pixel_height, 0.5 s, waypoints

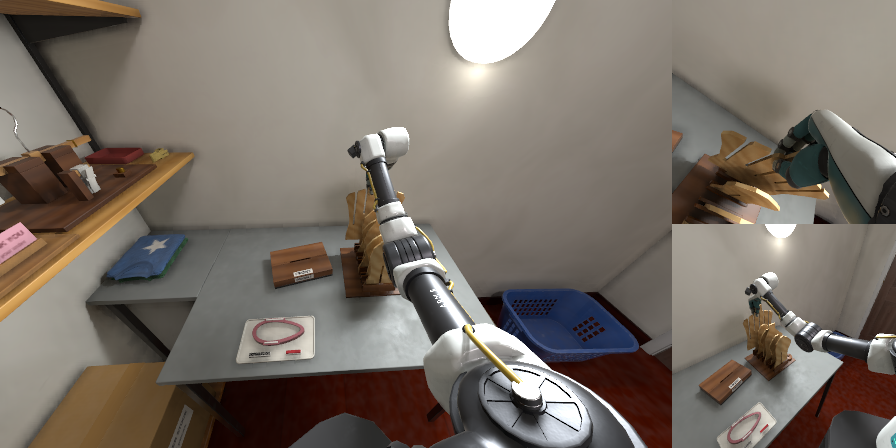R 129 385 699, 0 100 0, -8 0 100, 0, tips 15 37 124, 21 52 124, 4 52 125, -12 52 121, -28 51 109. Base. Head -33 36. Camera 696, 1 61 79, 100 -1 0

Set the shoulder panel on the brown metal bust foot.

R372174366500501500500t505539478i499479489m501487493r501494497l501498499 B500500500
